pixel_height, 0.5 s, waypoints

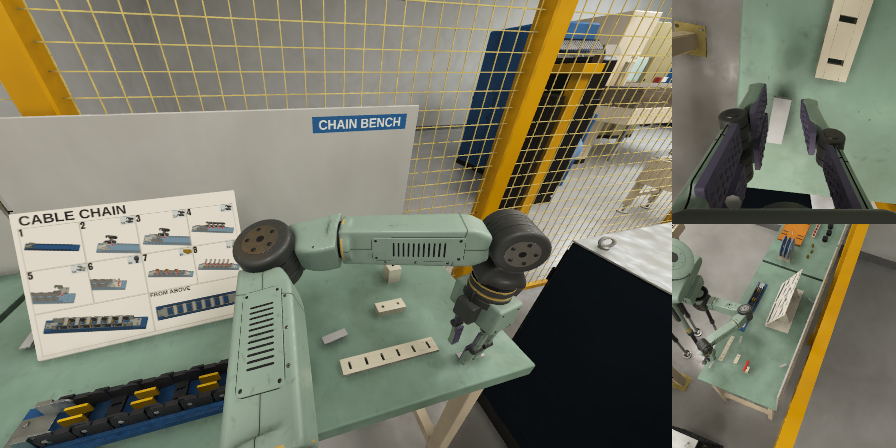R 246 445 284, -1 100 0, -40 0 92, 27. Base. Head -20 31. Camera 502, 0 52 85, 100 0 0

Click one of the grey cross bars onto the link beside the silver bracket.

R474346041501521499500
